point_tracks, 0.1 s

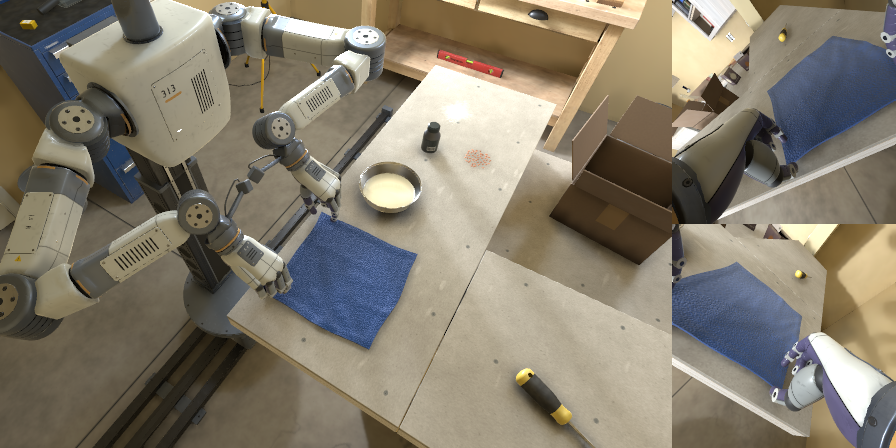R -129 123 849, 7 61 79, 87 34 -35, 21, tips 15 21 124, 15 72 125, 6 44 74, -10 40 66, -22 39 59. L -30 -24 955, 7 62 78, -87 -34 35, 22, tips 15 -21 124, 15 -73 126, 6 -43 75, -10 -40 66, -21 -39 59. Base. Camera 1853, -1 -59 -81
0: (259.7, 249.8, 0.755)
1: (264.1, 278.9, 0.856)
2: (280.6, 286.8, 0.842)
3: (0.015, 0.021, 0.124)
4: (0.015, 0.072, 0.125)
5: (0.006, 0.044, 0.074)
6: (-0.010, 0.040, 0.066)
7: (-0.022, 0.039, 0.059)
10: (316.7, 176.0, 0.861)
11: (314.4, 209.6, 0.963)
12: (330.0, 215.6, 0.948)
13: (0.015, -0.021, 0.124)
14: (0.015, -0.073, 0.126)
15: (0.006, -0.043, 0.075)
16: (-0.010, -0.040, 0.066)
17: (-0.021, -0.039, 0.059)
base: (0.000, 0.000, 0.000)

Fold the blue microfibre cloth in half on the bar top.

0: (260.5, 253.5, 0.763)
1: (264.8, 281.9, 0.864)
2: (281.2, 289.7, 0.850)
5: (0.006, 0.043, 0.074)
7: (-0.021, 0.039, 0.059)
10: (317.3, 179.9, 0.870)
11: (315.1, 212.9, 0.971)
12: (330.4, 218.8, 0.957)
16: (-0.010, -0.040, 0.067)
17: (-0.021, -0.039, 0.060)
